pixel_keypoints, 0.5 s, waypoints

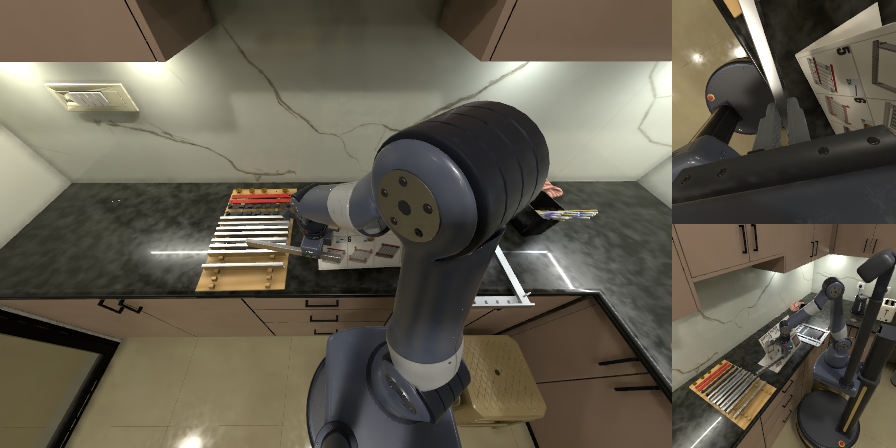R -52 84 664, 1 57 82, 19 -80 56, 11. Base. Head 0 52. Camera 786, 0 -62 -78

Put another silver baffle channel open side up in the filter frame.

R552482319545523366549514351 B500500500 E500500
